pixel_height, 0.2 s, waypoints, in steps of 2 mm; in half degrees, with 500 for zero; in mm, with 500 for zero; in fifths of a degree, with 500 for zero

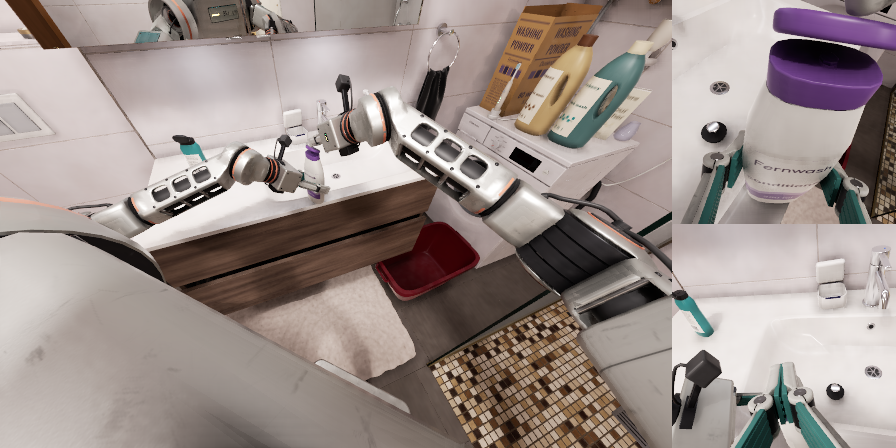R -60 308 573, -53 52 67, 78 0 62, 0. L -61 460 581, 59 62 51, 65 0 -76, 67. Head 24 49. Camera 1364, 0 75 66, 100 0 0

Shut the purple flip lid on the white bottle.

R310145523500500500500 L316183450500500500490
